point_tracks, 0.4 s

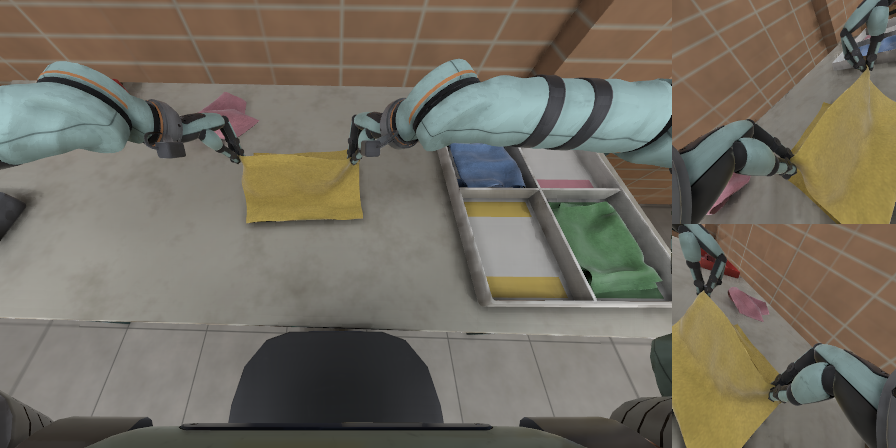R 33 -130 434, -25 45 85, -34 -87 36, 0, tips 13 33 106, 18 39 105, 6 41 107. L -190 -129 435, 25 45 86, -34 87 -36, 0, tips 11 -37 105, 19 -45 106, 3 -35 103. Base. Head 0 49. Camera 449, 0 -46 -89
0: (378.7, 97.1, 0.331)
1: (354.4, 159.3, 0.430)
2: (350.6, 151.4, 0.437)
3: (0.013, 0.033, 0.106)
4: (0.018, 0.039, 0.105)
5: (0.006, 0.041, 0.107)
10: (184.7, 98.3, 0.332)
11: (233.5, 160.0, 0.431)
12: (238.6, 152.0, 0.438)
13: (0.011, -0.037, 0.105)
14: (0.019, -0.045, 0.106)
15: (0.003, -0.035, 0.103)
base: (0.000, 0.000, 0.000)
head: (0.000, 0.849)

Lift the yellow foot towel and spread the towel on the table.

0: (372.1, 101.9, 0.376)
1: (351.4, 156.9, 0.475)
2: (347.9, 149.7, 0.482)
3: (0.015, 0.057, 0.096)
4: (0.016, 0.026, 0.099)
5: (0.004, 0.031, 0.102)
10: (199.9, 104.4, 0.376)
11: (241.1, 158.8, 0.476)
12: (245.6, 151.6, 0.483)
13: (0.015, -0.059, 0.095)
14: (0.015, -0.025, 0.098)
15: (0.004, -0.032, 0.102)
